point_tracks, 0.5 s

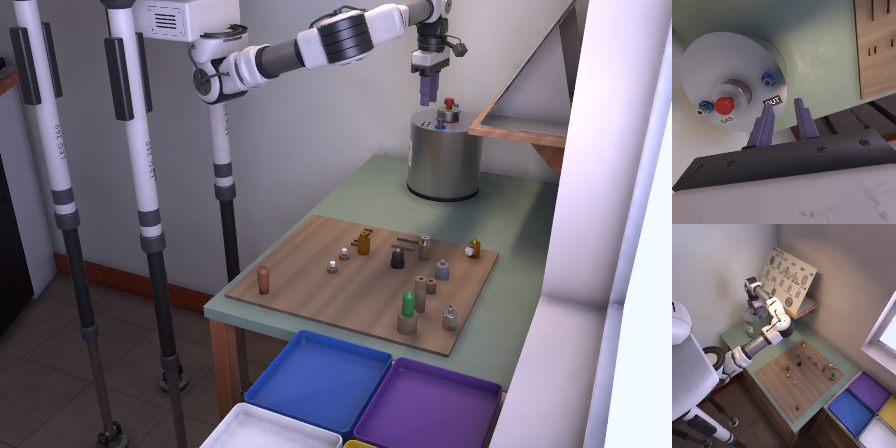R 226 -305 1643, 1 89 46, -57 38 -73, 29. Base. Camera 741, 0 -89 -46
0: (430.6, 48.4, 1.588)
1: (432.3, 95.5, 1.661)
2: (422.9, 100.4, 1.625)
base: (0.000, 0.000, 0.000)

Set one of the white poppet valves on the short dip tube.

0: (406.9, 81.4, 1.520)
1: (408.5, 128.9, 1.594)
2: (400.4, 135.2, 1.556)
